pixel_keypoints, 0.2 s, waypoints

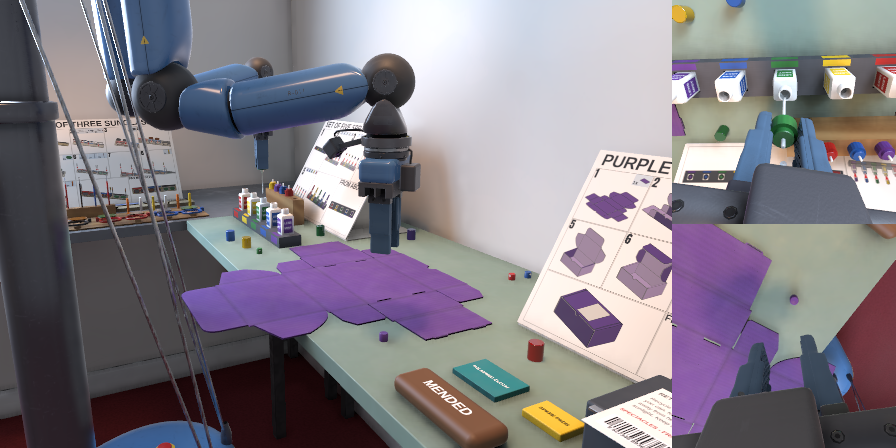R 71 25 807, 1 97 24, -39 22 -89, 30. L -189 -154 1424, 1 97 24, -25 -23 94, 23. Base. Camera 366, -1 -97 -24

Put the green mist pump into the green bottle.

R549401500 L425352505425422497427424513 B500500500
